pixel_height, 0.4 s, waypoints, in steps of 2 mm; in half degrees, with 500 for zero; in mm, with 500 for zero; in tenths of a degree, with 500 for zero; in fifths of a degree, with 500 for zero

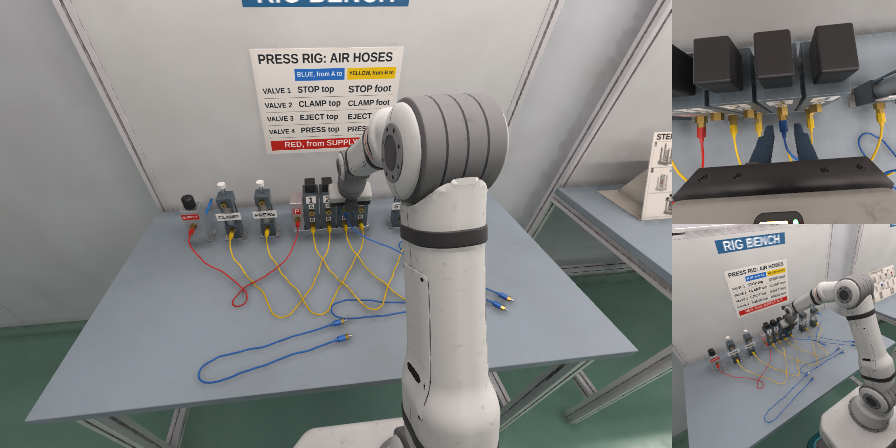R 32 508 667, -4 91 41, 99 0 10, 28. Base. Head -6 40. Camera 1431, 0 64 77, 100 0 0

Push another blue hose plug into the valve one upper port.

R362205484500522500500 B500500500 E500500
